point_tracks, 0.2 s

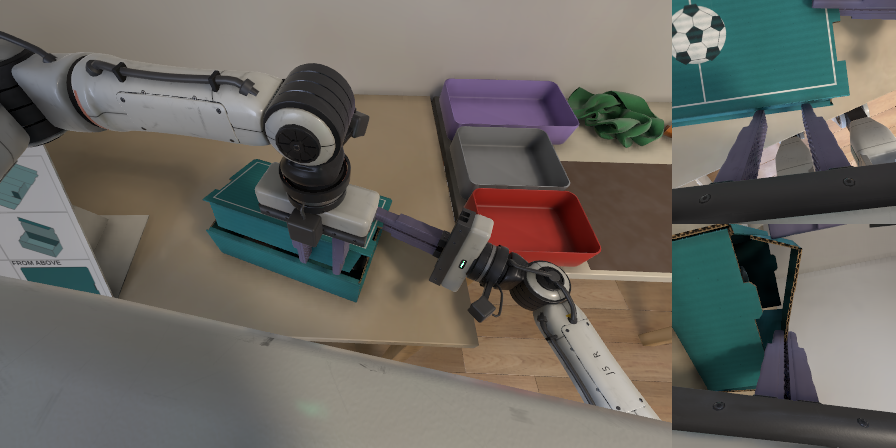R 73 -12 524, -86 -40 31, 12 -76 -64, 2. L -22 53 461, -1 54 84, 93 30 -19, 43. Base. Head 12 58. Camera 548, 0 -53 -85
0: (445.1, 245.5, 0.486)
1: (376.1, 221.1, 0.531)
2: (378.8, 211.1, 0.516)
10: (317.4, 213.2, 0.360)
11: (340.2, 264.6, 0.455)
12: (302.0, 251.2, 0.467)
base: (0.000, 0.000, 0.000)
head: (0.208, 1.012)

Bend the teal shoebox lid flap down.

0: (444.6, 246.6, 0.487)
1: (375.7, 222.1, 0.531)
2: (378.1, 213.1, 0.518)
10: (317.0, 212.8, 0.363)
11: (340.3, 263.3, 0.458)
12: (302.4, 250.0, 0.470)
